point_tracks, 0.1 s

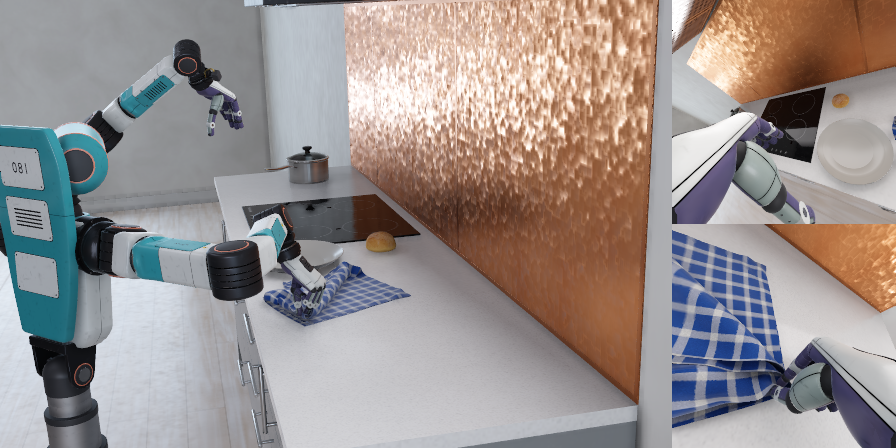R -75 200 1888, -20 93 29, 96 24 -11, 0, tips 16 41 124, 17 55 121, 7 34 73, -8 29 66, -17 31 58. L -294 -257 2183, 5 97 26, -56 24 -80, 93, tips 15 10 122, 21 -103 119, 4 -105 123, -13 -106 119, -28 -102 98. Camera 1615, -5 -96 -26
0: (312.5, 262.0, 1.853)
1: (298.2, 308.6, 1.889)
2: (306.5, 310.8, 1.887)
3: (0.016, 0.041, 0.124)
4: (0.017, 0.055, 0.121)
5: (0.007, 0.034, 0.073)
6: (-0.008, 0.029, 0.066)
7: (-0.017, 0.031, 0.058)
10: (221.0, 81.6, 2.152)
11: (210.5, 130.1, 2.138)
12: (238.6, 123.8, 2.228)
13: (0.015, 0.010, 0.122)
14: (0.021, -0.103, 0.119)
15: (0.004, -0.105, 0.123)
16: (-0.013, -0.106, 0.119)
17: (-0.028, -0.102, 0.098)

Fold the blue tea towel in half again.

0: (311.2, 261.8, 1.853)
1: (297.0, 308.5, 1.889)
2: (305.3, 310.7, 1.887)
3: (0.015, 0.041, 0.122)
4: (0.017, 0.054, 0.121)
5: (0.007, 0.036, 0.086)
6: (-0.009, 0.031, 0.074)
7: (-0.018, 0.032, 0.070)
10: (221.0, 81.6, 2.152)
11: (210.5, 130.1, 2.138)
12: (238.5, 123.8, 2.228)
